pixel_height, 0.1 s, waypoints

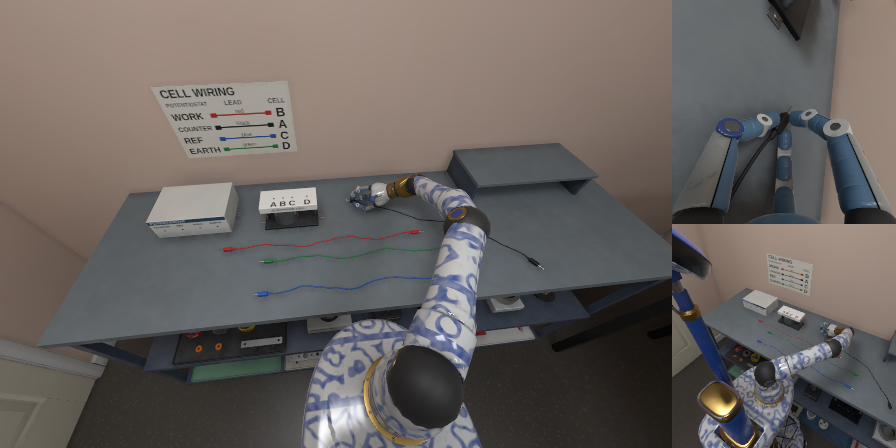R 79 708 717, -80 55 25, -1 -42 91, 14, tips 0 -14 147, 13 8 146, -14 9 147. Base. Camera 726, 0 77 64, 100 0 0

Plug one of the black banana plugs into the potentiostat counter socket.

R354200016500500500493t500502499i496498500m504497499 B500500500
